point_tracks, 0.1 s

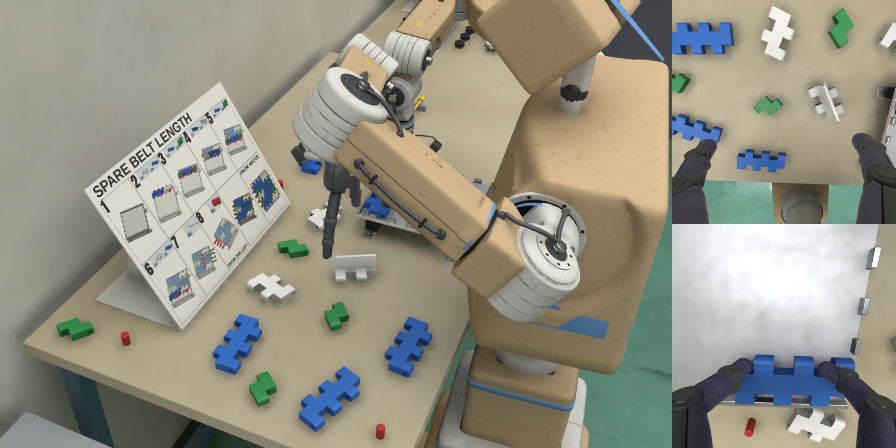R 122 -67 1551, 0 79 61, -41 56 -72, 63, tips 0 -39 146, 0 41 147. L 11 0 1270, 0 79 61, 33 -58 75, 126, tips 0 75 146, 0 -74 147. Base. Camera 1830, 0 -79 -61
0: (396.9, 140.6, 1.477)
1: (400.9, 180.2, 1.581)
2: (386.8, 201.3, 1.521)
3: (0.000, -0.039, 0.146)
4: (0.000, 0.041, 0.147)
10: (341.5, 163.6, 1.197)
11: (354.8, 199.3, 1.325)
12: (326.6, 249.1, 1.216)
13: (0.000, 0.075, 0.146)
14: (0.000, -0.074, 0.147)
base: (0.000, 0.000, 0.000)

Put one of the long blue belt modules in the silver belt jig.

0: (396.7, 136.8, 1.473)
1: (400.8, 176.8, 1.576)
2: (386.8, 197.5, 1.517)
4: (0.000, 0.039, 0.147)
10: (341.6, 163.6, 1.197)
11: (354.8, 199.2, 1.325)
12: (326.6, 249.0, 1.216)
